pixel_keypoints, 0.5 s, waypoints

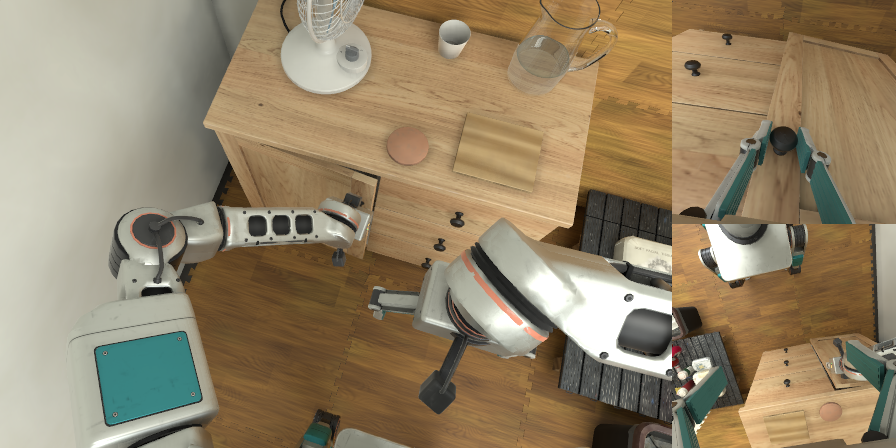R 131 130 600, 1 32 95, -95 -28 10, 144. L 49 -31 1149, 19 -12 97, -92 -36 14, 33. Camera 1264, -1 -32 -95

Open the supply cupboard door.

R626634500668685500540626500 L466546467481539468487548470
